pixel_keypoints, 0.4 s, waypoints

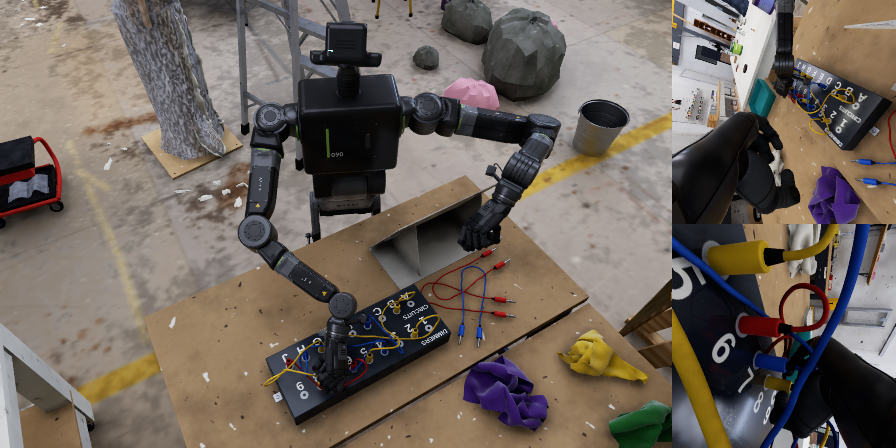R -44 425 1318, -63 71 32, 48 67 -57, 11, tips 17 28 107, 18 65 107, 7 43 70, -10 40 62, -22 40 56. L 369 67 1270, 15 89 43, 95 -26 19, 16, tips 17 -25 106, 17 -69 108, 7 -44 74, -10 -40 66, -21 -39 59. Base. Camera 1365, -3 -64 -77

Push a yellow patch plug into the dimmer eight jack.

R520661461488699465496718462t500496500i499506501m499500504r500500504l500500503 L641474500650534501635540500t500501501i500500500m500500500r500500499l500500500 B500500500
